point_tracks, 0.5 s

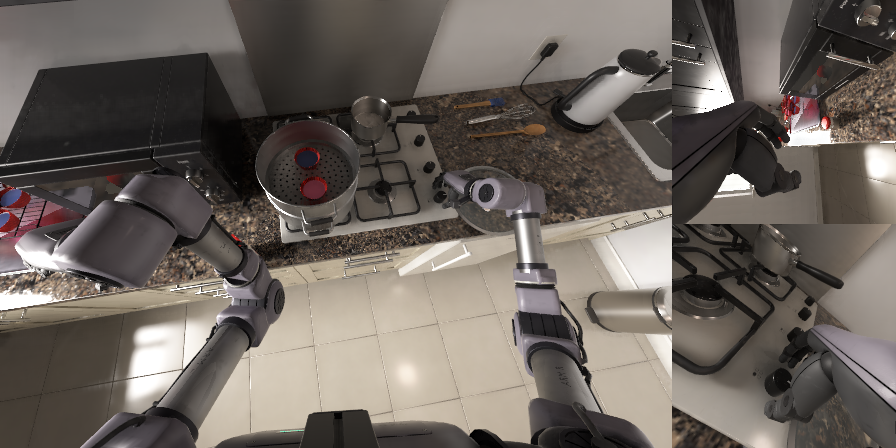R 348 -94 758, -1 36 93, -18 -92 36, 59, tips 15 10 124, 24 84 126, 5 84 125, -14 84 121, -36 84 110. L -391 75 366, -53 65 55, 72 69 -12, 42, tips 16 -18 124, 23 -75 125, 5 -76 125, -11 -40 66, -27 -37 60. Base. Camera 699, 0 -36 -93
0: (459.0, 174.2, 0.646)
1: (444.6, 205.2, 0.744)
2: (436.5, 184.4, 0.772)
3: (0.015, 0.010, 0.124)
4: (0.024, 0.084, 0.126)
5: (0.005, 0.084, 0.125)
6: (-0.014, 0.084, 0.121)
7: (-0.036, 0.084, 0.110)
10: (84.8, 220.5, 0.301)
11: (101.5, 283.9, 0.362)
12: (78.5, 256.1, 0.370)
13: (0.016, -0.018, 0.124)
14: (0.023, -0.075, 0.125)
15: (0.005, -0.076, 0.125)
16: (-0.011, -0.040, 0.066)
17: (-0.027, -0.037, 0.060)
base: (0.000, 0.000, 0.000)

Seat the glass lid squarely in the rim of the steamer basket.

0: (466.1, 168.1, 0.620)
1: (450.6, 201.3, 0.717)
2: (441.8, 179.5, 0.746)
3: (0.015, 0.008, 0.124)
4: (0.024, 0.086, 0.126)
5: (0.005, 0.086, 0.125)
6: (-0.014, 0.086, 0.121)
7: (-0.036, 0.086, 0.110)
10: (84.8, 220.5, 0.301)
11: (101.5, 284.0, 0.362)
12: (78.4, 256.1, 0.370)
13: (0.015, -0.018, 0.124)
16: (-0.012, -0.040, 0.066)
17: (-0.027, -0.038, 0.059)
